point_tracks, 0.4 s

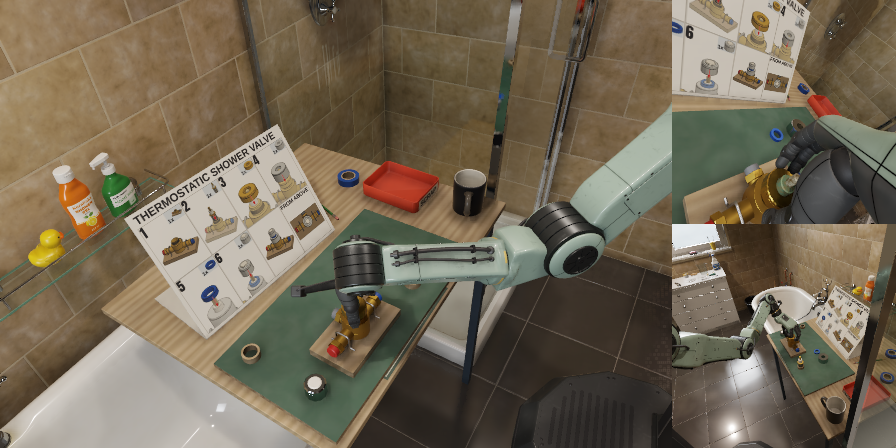R 34 157 996, 9 75 65, 1 -65 76, 52, tips 19 21 148, 31 91 150, 8 92 150, -14 48 80. Camera 1691, -9 -75 -65
0: (348.4, 260.6, 0.918)
1: (353.1, 319.3, 0.969)
2: (352.5, 290.5, 1.023)
3: (0.019, 0.021, 0.148)
4: (0.031, 0.091, 0.150)
5: (0.008, 0.092, 0.150)
6: (-0.014, 0.048, 0.080)

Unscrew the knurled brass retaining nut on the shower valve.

0: (348.3, 260.6, 0.918)
1: (353.0, 314.6, 0.977)
2: (352.6, 294.8, 1.014)
3: (0.020, 0.028, 0.148)
4: (0.030, 0.083, 0.150)
5: (0.009, 0.087, 0.150)
6: (-0.014, 0.048, 0.079)
